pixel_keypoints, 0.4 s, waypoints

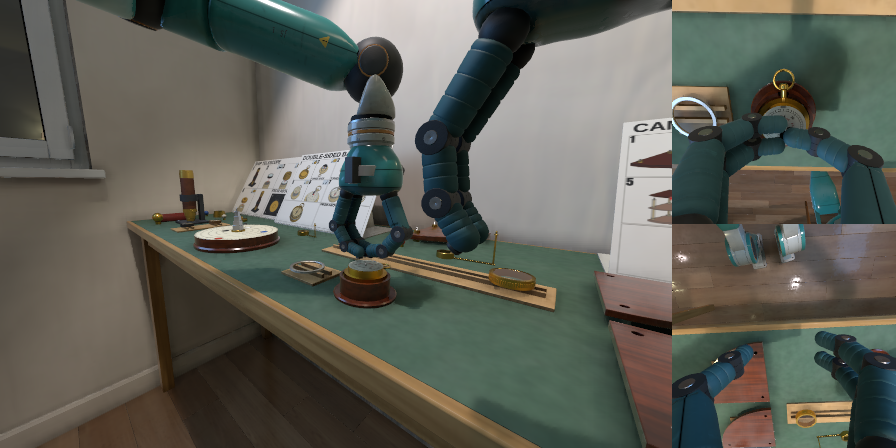R 104 3 113, 0 99 16, -74 -11 66, 63, tips 0 -41 145, 12 39 146, -12 39 147. L 44 46 345, -1 99 17, 71 12 -69, 0, tips 0 8 128, 12 -5 130, -12 -6 130. Base. Camera 155, 0 -99 -17

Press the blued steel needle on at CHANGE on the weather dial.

R774096501879533483624494511t500499500i500501500m500500500 L545416485548552486536548486t500499499i500502498m500503498
